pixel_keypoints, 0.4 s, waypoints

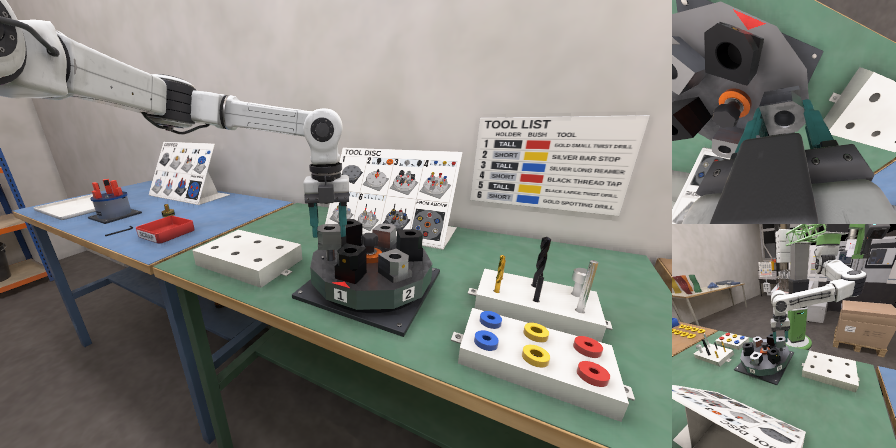R -16 15 707, 4 93 36, -100 3 3, 52. Base. Camera 415, -4 -93 -36

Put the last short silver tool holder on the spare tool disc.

R491450516506524515480526515 B500500500
